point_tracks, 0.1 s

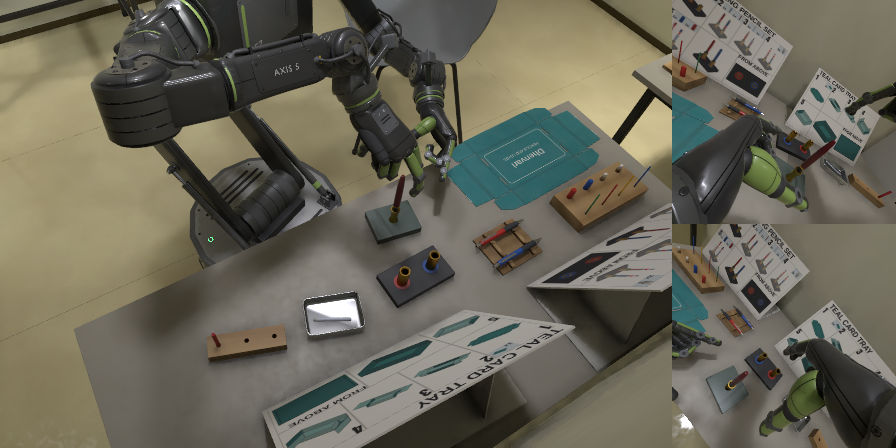R 91 -95 867, -2 54 84, 76 56 -34, 96, tips 15 -13 123, 24 106 124, 6 106 125, -10 40 66, -22 40 59. L 169 -122 1018, -57 80 -16, -80 -51 31, 71, tips 15 12 123, 15 -104 124, 6 -44 74, -10 -40 66, -21 -39 59. Base. Camera 1640, 3 -54 -84
0: (396.3, 118.2, 0.766)
1: (361.7, 151.1, 0.886)
2: (415.0, 185.9, 0.847)
3: (0.015, -0.013, 0.123)
4: (0.024, 0.106, 0.124)
5: (0.006, 0.106, 0.125)
6: (-0.010, 0.040, 0.066)
7: (-0.022, 0.040, 0.059)
10: (449.7, 117.2, 1.038)
11: (399.3, 152.3, 1.032)
12: (437.6, 173.4, 1.004)
13: (0.015, 0.012, 0.123)
14: (0.015, -0.104, 0.124)
15: (0.006, -0.044, 0.074)
16: (-0.010, -0.040, 0.066)
17: (-0.021, -0.039, 0.059)
base: (0.000, 0.000, 0.000)

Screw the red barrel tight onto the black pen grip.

0: (386.2, 124.0, 0.753)
1: (352.3, 156.6, 0.873)
2: (406.0, 192.2, 0.834)
3: (0.015, -0.012, 0.123)
5: (0.006, 0.107, 0.125)
7: (-0.021, 0.040, 0.059)
10: (452.6, 107.6, 1.032)
11: (401.9, 142.8, 1.027)
12: (440.4, 163.7, 0.999)
13: (0.015, 0.011, 0.123)
14: (0.015, -0.106, 0.124)
